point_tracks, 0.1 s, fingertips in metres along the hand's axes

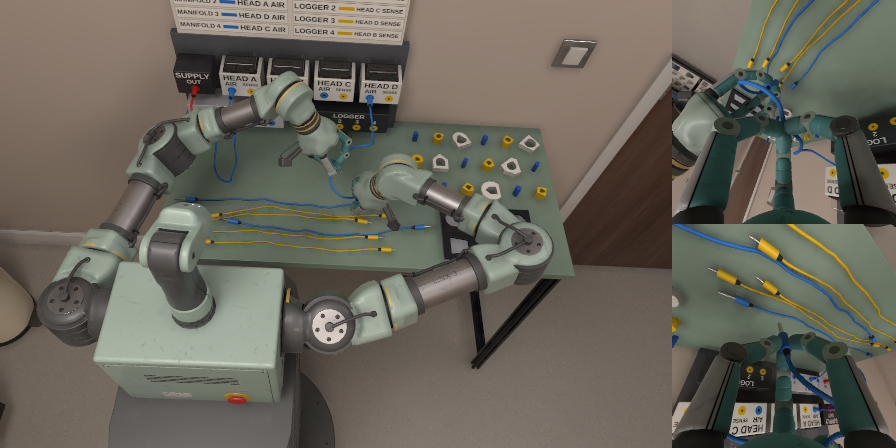R 56 -60 1283, -29 14 95, -96 -8 -28, 8, tips 0 -11 146, 12 7 146, -10 5 146. L 3 -135 1217, 40 49 77, -84 -15 53, 0, tips 0 9 134, 5 -5 133, -7 -4 133. Base. Camera 2035, 5 -53 -85
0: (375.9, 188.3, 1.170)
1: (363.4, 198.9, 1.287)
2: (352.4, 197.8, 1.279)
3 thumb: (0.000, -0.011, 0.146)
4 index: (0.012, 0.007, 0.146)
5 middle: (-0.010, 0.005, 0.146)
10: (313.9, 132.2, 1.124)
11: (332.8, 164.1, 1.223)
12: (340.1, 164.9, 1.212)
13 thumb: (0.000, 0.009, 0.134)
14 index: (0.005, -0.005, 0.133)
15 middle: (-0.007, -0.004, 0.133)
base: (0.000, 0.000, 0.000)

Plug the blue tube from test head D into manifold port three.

0: (377.3, 179.9, 1.160)
1: (366.1, 185.6, 1.279)
2: (358.1, 186.1, 1.275)
3 thumb: (0.000, 0.003, 0.138)
4 index: (-0.006, -0.003, 0.134)
5 middle: (0.009, -0.005, 0.134)
10: (314.2, 129.9, 1.125)
11: (332.0, 161.3, 1.225)
12: (341.8, 163.2, 1.210)
13 thumb: (0.000, -0.008, 0.120)
14 index: (-0.013, 0.007, 0.114)
15 middle: (0.013, 0.008, 0.113)
